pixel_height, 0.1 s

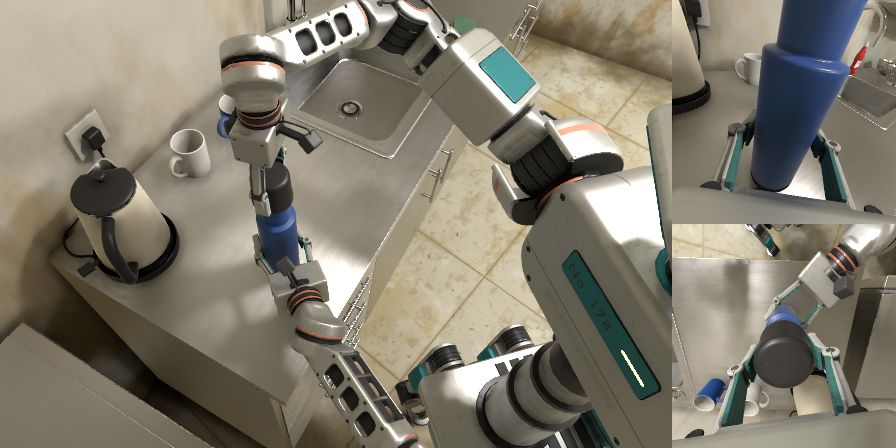R -97 713 536, 1 100 0, -27 0 -96, 71. L -99 894 546, -34 27 90, 93 -1 36, 71. Camera 990, 2 84 55, 100 -2 0

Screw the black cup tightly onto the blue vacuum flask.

R270190270500500500490 L277237095500500500490
